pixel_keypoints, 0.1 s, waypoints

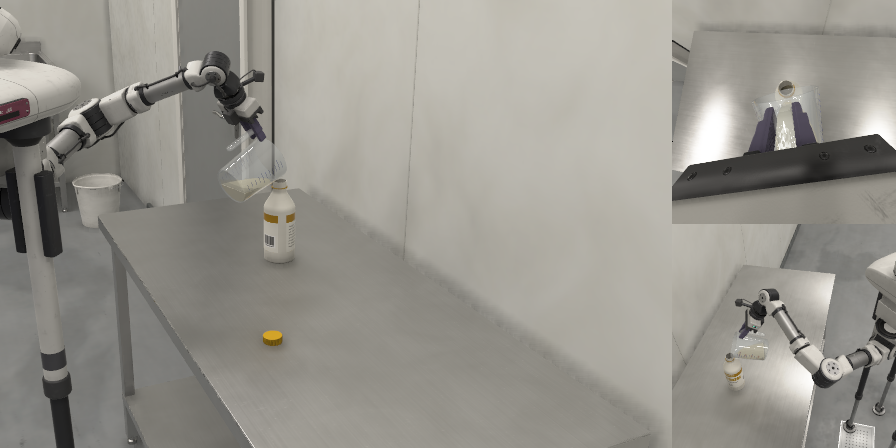R -204 -230 2092, 38 63 68, 72 26 -65, 22. Camera 899, 3 -93 -35

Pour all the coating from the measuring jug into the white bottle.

R399314500418363497424366504
